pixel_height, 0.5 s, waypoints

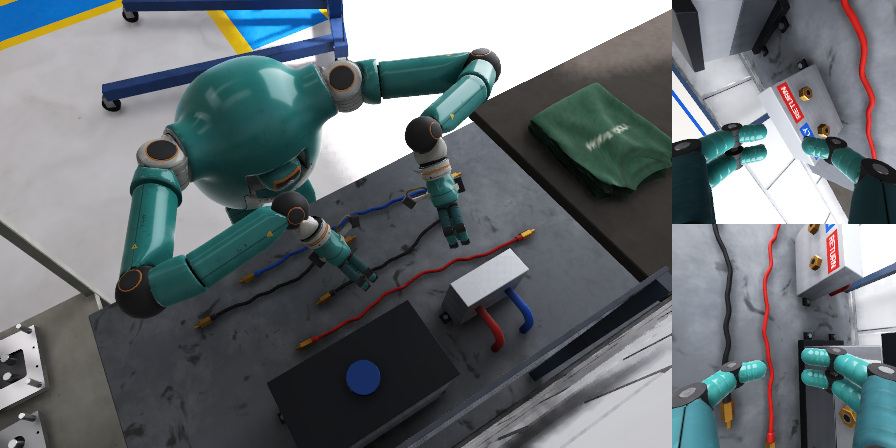R 14 885 399, 58 78 -24, 45 -55 -71, 33, tips 0 -26 129, 12 24 130, -12 24 130. L 215 827 446, 33 64 -70, 19 68 71, 33, tips 0 26 129, 12 -24 130, -12 -24 130. Base. Camera 998, -4 86 52, 100 5 0

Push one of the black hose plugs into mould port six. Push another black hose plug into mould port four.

R341289075508510548501t500500500i500500500m500500500 L455220102547461532501t500500500i500500500m500500500 B500500500
